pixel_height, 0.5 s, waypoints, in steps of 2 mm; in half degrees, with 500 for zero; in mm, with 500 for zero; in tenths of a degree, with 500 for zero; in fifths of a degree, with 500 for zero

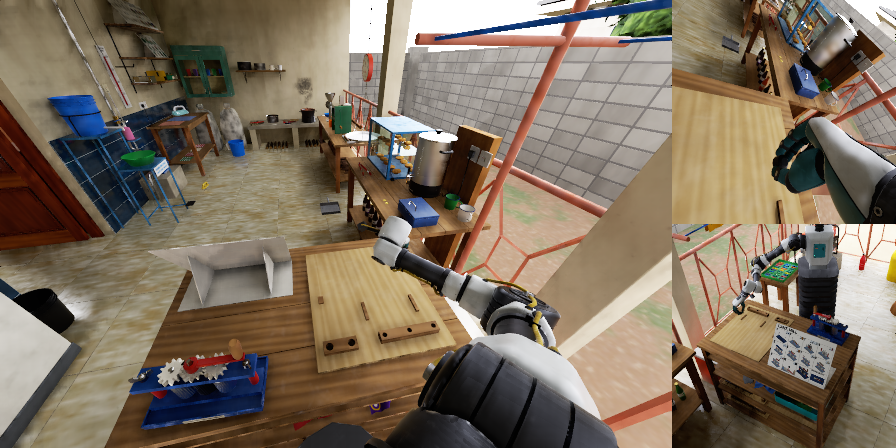R 195 578 599, 1 100 0, 40 0 92, 13, tips 16 31 125, 22 59 125, 4 59 126, -12 53 122, -28 55 109. Base. Head -40 36. Camera 1547, 0 59 81, 100 0 0

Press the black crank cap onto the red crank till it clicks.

R388255486499500500487t500512496i499494498m500492496r500500500 B500500500
